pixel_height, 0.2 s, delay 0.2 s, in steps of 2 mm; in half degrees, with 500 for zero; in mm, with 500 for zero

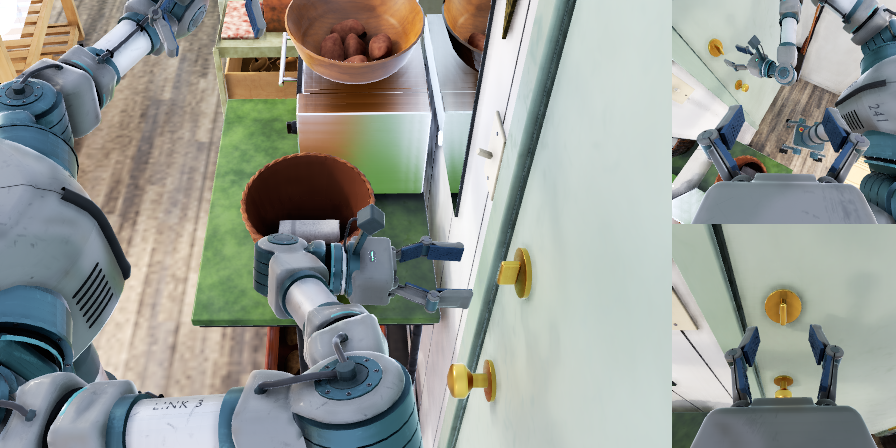R 146 666 532, 100 9 1, 1 -4 -100, 64. L -144 453 716, 33 59 -74, -91 -2 -42, 96. Camera 1876, -1 73 68, 100 1 0

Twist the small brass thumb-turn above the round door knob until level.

R491272605503500490500 L217042711500500500500
